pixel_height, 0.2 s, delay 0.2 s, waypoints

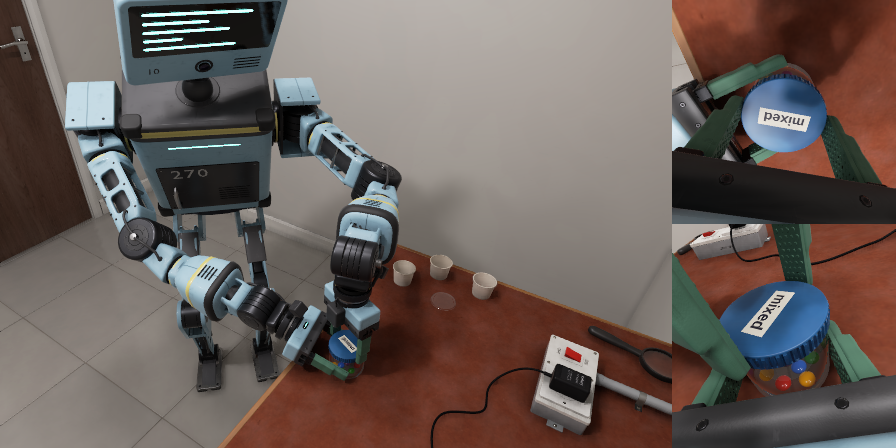R 51 716 582, 89 31 -34, -36 1 -93, 70. L 48 670 583, 0 100 -1, 57 0 -82, 74. Camera 740, 2 56 83, 100 -4 0

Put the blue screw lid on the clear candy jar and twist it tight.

R347357025499499500490 L347342065501554499490
